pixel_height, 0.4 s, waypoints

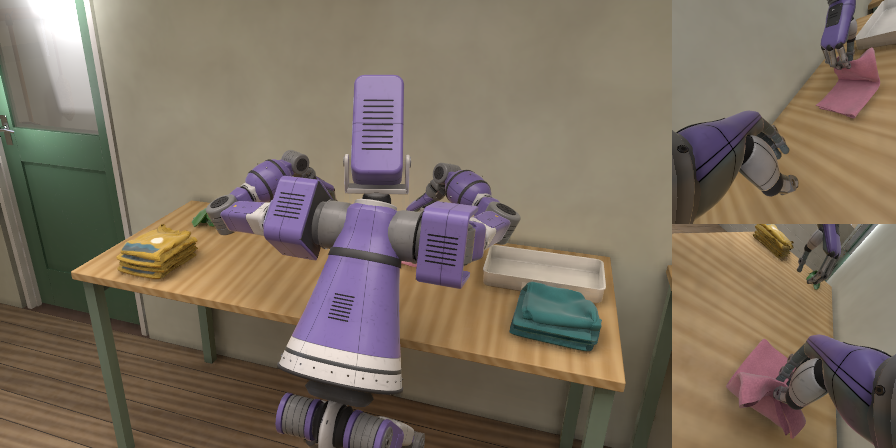R 268 780 1740, 14 99 -2, -89 14 43, 3, tips 17 39 124, 22 58 126, 4 55 124, -13 52 122. L -49 730 1800, 0 100 0, -74 0 -68, 34, tips 15 -22 125, 21 -71 125, 4 -71 125, -13 -72 122. Base. Camera 879, -1 39 92, 100 1 0

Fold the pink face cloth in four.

R409232089496501490497t500518493i499488495m501496498r500500500 L323211150500500500499t500500500i500501500m500501500r500500500 B500500500
